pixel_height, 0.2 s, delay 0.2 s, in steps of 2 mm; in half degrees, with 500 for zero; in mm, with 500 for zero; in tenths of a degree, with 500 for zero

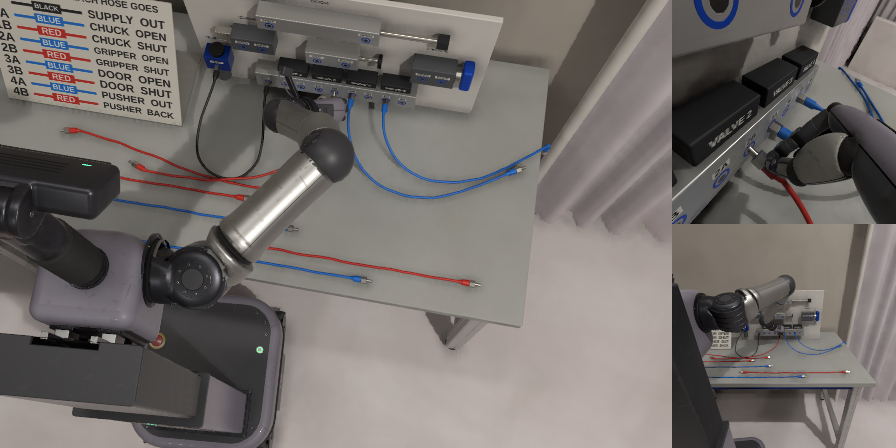R -32 1422 732, 3 84 55, 100 0 -6, 0, tips 12 35 104, 14 41 105, 5 37 60, -9 34 54. Base. Camera 2281, -2 95 30, 100 2 0

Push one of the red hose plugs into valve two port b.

R333101429500500500514t500485500i498518500m500500501r500500501 B500500500
